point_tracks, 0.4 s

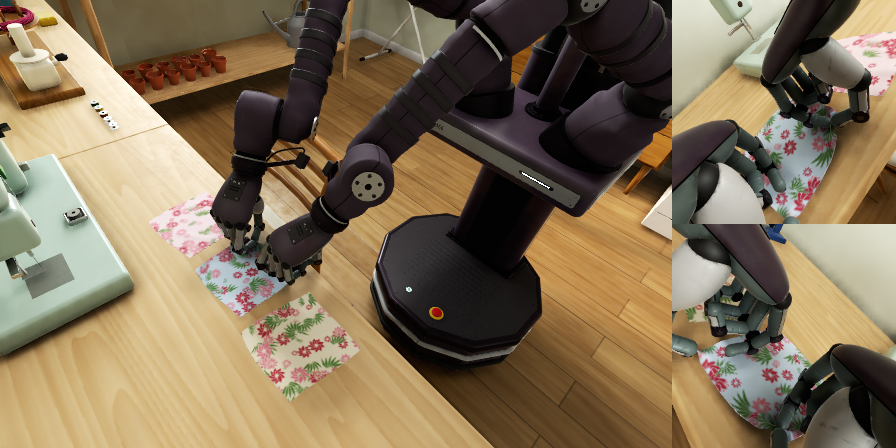R -165 43 737, -3 70 71, -36 66 -66, 0, tips 17 32 122, 18 46 123, 7 37 68, -9 35 60, -23 35 54. L -81 86 698, -9 66 75, 93 -21 30, 12, tips 16 -21 121, 16 -62 123, 7 -35 79, -9 -32 70, -22 -32 63. Camera 1335, 7 -69 -72
0: (241.9, 198.9, 0.652)
1: (253.7, 241.2, 0.744)
2: (248.5, 248.3, 0.730)
3: (0.017, 0.032, 0.122)
4: (0.018, 0.046, 0.123)
5: (0.007, 0.037, 0.068)
6: (-0.009, 0.035, 0.060)
7: (-0.023, 0.035, 0.054)
10: (291.7, 227.5, 0.608)
11: (299.6, 267.3, 0.703)
12: (283.0, 271.4, 0.693)
13: (0.016, -0.021, 0.121)
14: (0.016, -0.062, 0.123)
15: (0.007, -0.035, 0.079)
16: (-0.009, -0.032, 0.070)
17: (-0.022, -0.032, 0.063)

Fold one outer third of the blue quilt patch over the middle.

0: (241.9, 199.0, 0.652)
1: (253.7, 241.3, 0.744)
2: (248.6, 248.4, 0.730)
3: (0.017, 0.037, 0.120)
4: (0.019, 0.041, 0.121)
6: (-0.009, 0.034, 0.060)
10: (291.6, 228.1, 0.611)
11: (299.5, 267.6, 0.706)
12: (283.7, 271.6, 0.697)
13: (0.016, -0.022, 0.121)
14: (0.016, -0.061, 0.123)
15: (0.007, -0.035, 0.080)
16: (-0.009, -0.033, 0.070)
